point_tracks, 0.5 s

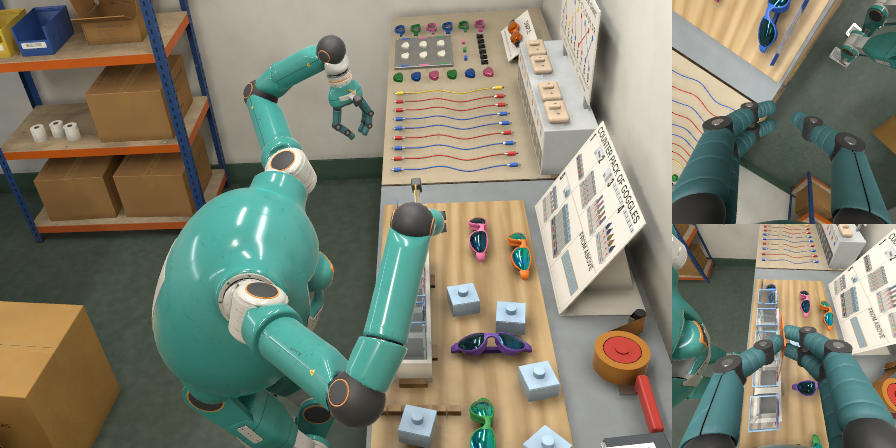R 175 0 1430, 20 1 98, 97 -11 -20, 0, tips 0 -8 145, 12 6 146, -12 4 146. L 54 -243 1885, 28 77 57, -87 45 -18, 16, tips 0 17 145, 12 -16 146, -12 -16 147. Base. Camera 1220, -11 -79 -60
0: (417.6, 222.8, 1.313)
1: (417.9, 223.7, 1.432)
2: (427.9, 222.6, 1.428)
3: (0.000, -0.008, 0.145)
4: (0.012, 0.006, 0.146)
5: (-0.012, 0.004, 0.146)
10: (343.0, 90.2, 1.817)
11: (349.6, 133.3, 1.882)
12: (361.6, 127.3, 1.889)
13: (0.000, 0.017, 0.145)
14: (0.012, -0.016, 0.146)
15: (-0.012, -0.016, 0.147)
base: (0.000, 0.000, 0.000)

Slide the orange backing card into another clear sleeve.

0: (415.7, 267.3, 1.342)
1: (417.7, 258.5, 1.460)
2: (427.5, 257.9, 1.456)
3: (0.000, 0.004, 0.139)
4: (0.012, -0.002, 0.143)
5: (-0.012, -0.004, 0.142)
10: (343.1, 90.2, 1.817)
11: (349.7, 133.2, 1.882)
12: (361.6, 127.3, 1.889)
15: (-0.012, -0.016, 0.146)
